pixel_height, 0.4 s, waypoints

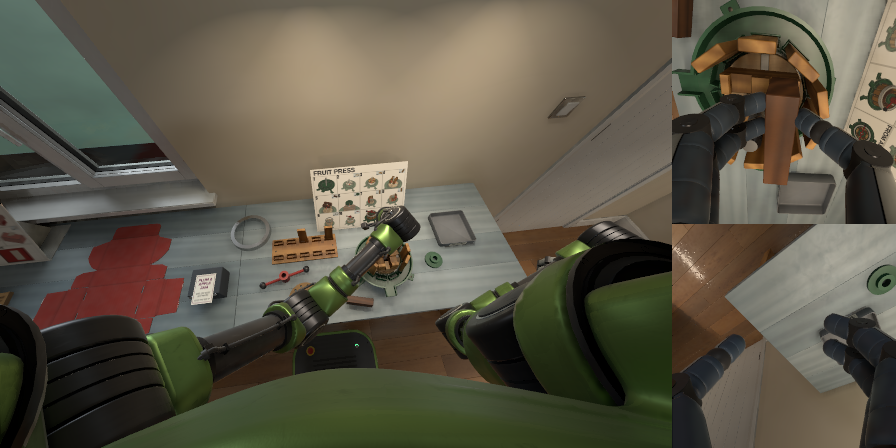R 646 637 211, 7 98 16, -93 0 38, 65, tips 0 -42 145, 12 41 147, -12 40 147. L 161 729 379, -1 100 2, -12 -2 99, 20, tips 0 16 145, 12 -20 146, -12 -20 147. Base. Head -6 59. Camera 950, 0 86 51, 100 0 0

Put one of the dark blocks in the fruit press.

R557273312500500500501t500500501i500500500m500500500 L378241189500500499485t500476489i500521491m500522491 B500500500
